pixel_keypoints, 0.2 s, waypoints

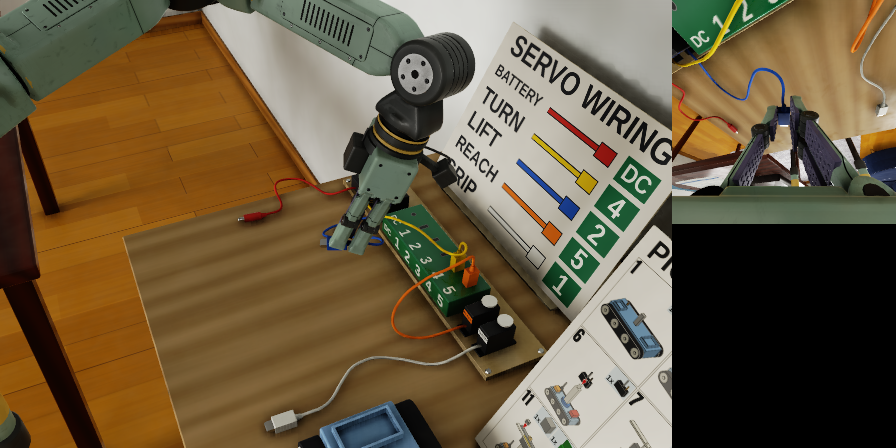R 18 11 868, -34 71 62, -1 66 -75, 15. Base. Camera 678, 0 -75 -66

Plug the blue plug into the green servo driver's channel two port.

R569397480536493485532507499 B500500500
